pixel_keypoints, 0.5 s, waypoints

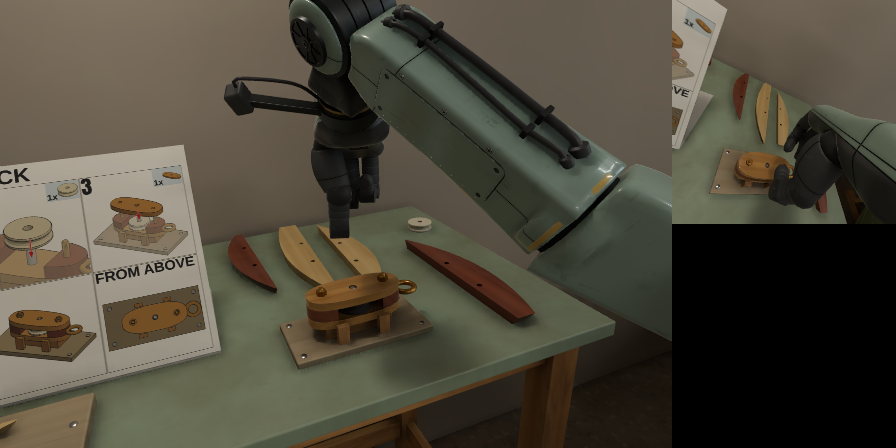R 7 5 558, 6 93 36, 5 -36 93, 13, tips 22 33 129, 23 78 130, 8 52 90, -13 48 80. Base. Camera 378, -6 -93 -36

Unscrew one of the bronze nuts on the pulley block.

R538402580536539582543527568t500503500i500495499m500500500r500500501 B500500500
